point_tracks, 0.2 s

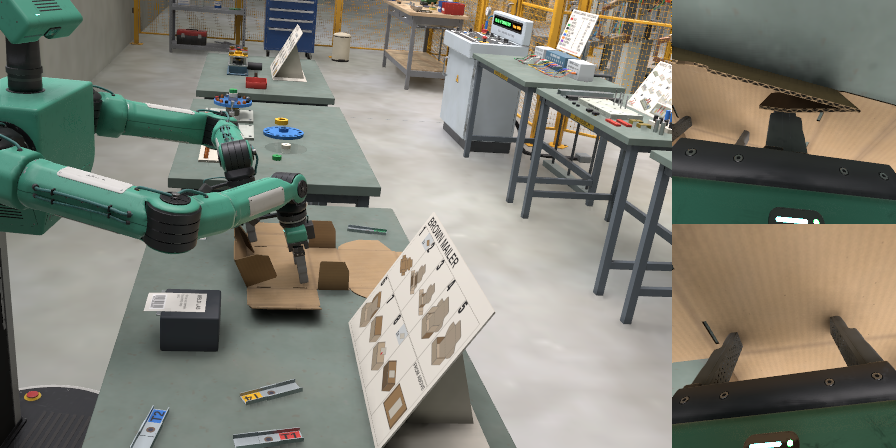R -85 107 1755, 13 91 39, -17 -37 91, 96. L -209 32 1827, 17 96 24, -14 -22 97, 0. Base. Camera 760, 8 -93 -36
0: (292.3, 221.9, 1.708)
1: (302.9, 278.0, 1.702)
2: (296.8, 257.3, 1.808)
10: (241.9, 189.6, 1.799)
11: (251.4, 235.0, 1.837)
12: (251.6, 236.9, 1.818)
base: (0.000, 0.000, 0.000)

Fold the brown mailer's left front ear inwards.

0: (292.1, 226.1, 1.712)
1: (302.4, 282.2, 1.706)
2: (296.3, 261.5, 1.812)
10: (252.9, 171.0, 1.794)
11: (259.9, 216.7, 1.837)
12: (260.2, 218.7, 1.818)
